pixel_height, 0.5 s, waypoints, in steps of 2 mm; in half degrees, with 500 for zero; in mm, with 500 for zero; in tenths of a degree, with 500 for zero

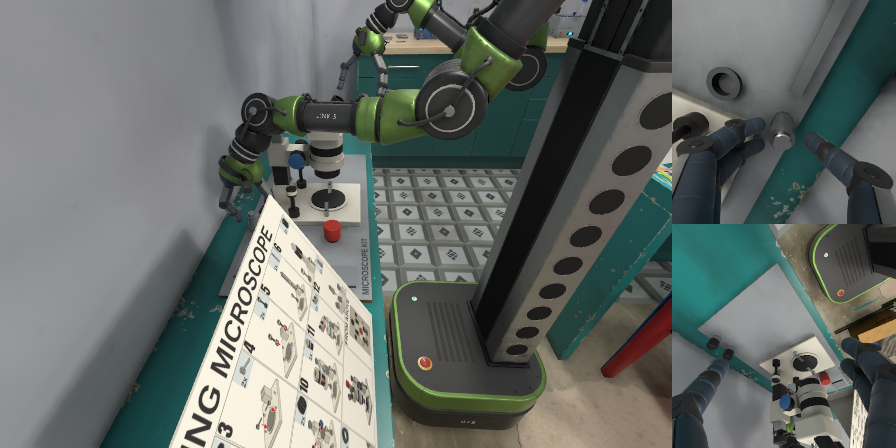R 65 258 958, -19 94 -28, 84 0 -54, 114, tips 0 -66 145, 12 65 147, -12 65 147. L -208 441 605, 0 100 0, -96 0 -30, 37, tips 0 28 146, 12 -27 146, -12 -26 147. Base. Camera 1279, -1 62 79, 100 2 0

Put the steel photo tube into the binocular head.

R359087511500500500501t500500501i500500500m500500500 L250215416500500500501t500500500i500500500m500499499 B500500500
